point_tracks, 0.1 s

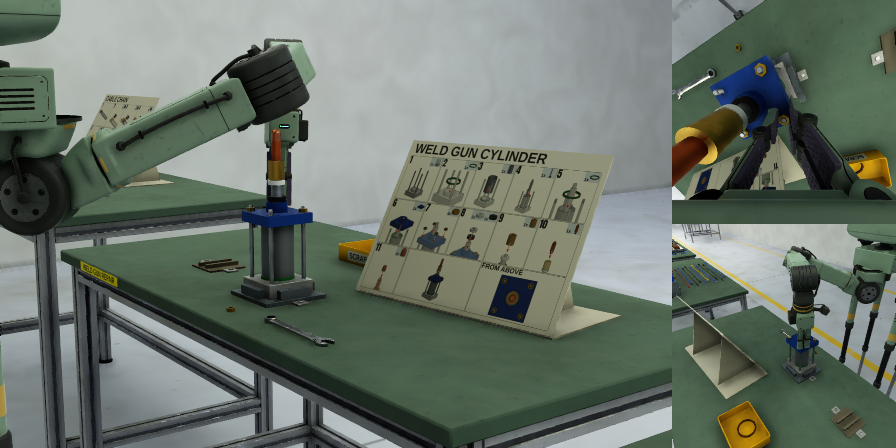R -101 -51 1720, -2 100 2, -18 -2 98, 13. Base. Camera 408, 0 -99 -17
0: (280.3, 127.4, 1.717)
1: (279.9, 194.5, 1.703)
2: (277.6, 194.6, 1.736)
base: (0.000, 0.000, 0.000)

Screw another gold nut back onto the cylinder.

0: (280.1, 127.6, 1.719)
1: (275.5, 194.5, 1.709)
2: (282.1, 194.7, 1.737)
